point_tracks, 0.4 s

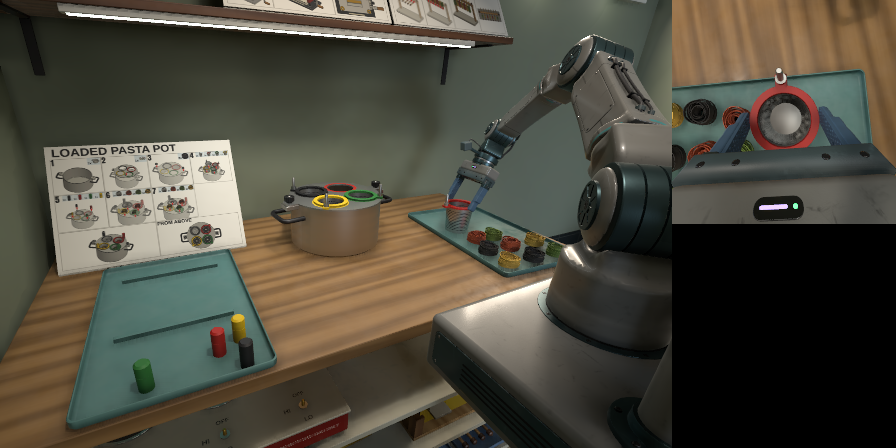R 376 -67 1063, -46 87 17, -37 -36 86, 89. Base. Camera 1308, 2 -92 -38
0: (480.8, 165.1, 1.043)
1: (472.4, 206.7, 1.016)
2: (448.1, 195.6, 1.110)
base: (0.000, 0.000, 0.000)

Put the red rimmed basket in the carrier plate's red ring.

0: (479.9, 142.8, 1.012)
1: (466.5, 184.1, 0.994)
2: (447.7, 175.3, 1.083)
